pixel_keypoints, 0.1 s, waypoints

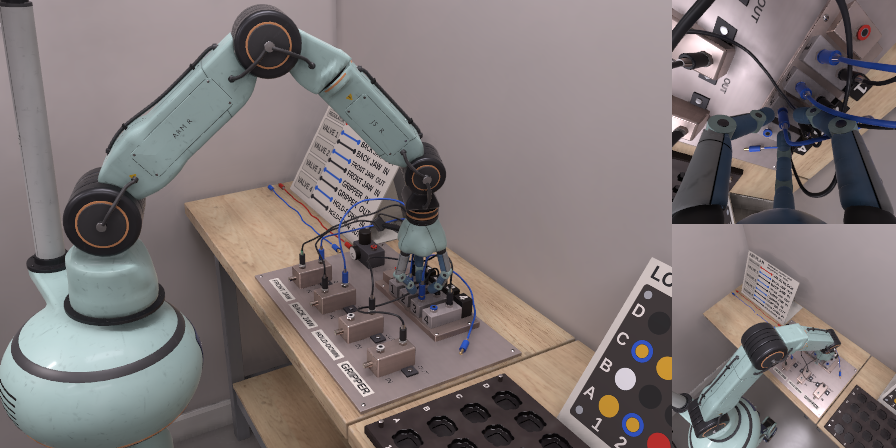R 167 116 1291, 6 85 52, 86 -31 41, 26, tips 0 -21 146, 18 10 147, -18 10 147. Camera 755, -2 -90 -44

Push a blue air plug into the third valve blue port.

R586506509573592501595583502t500499500i500500500m500500500
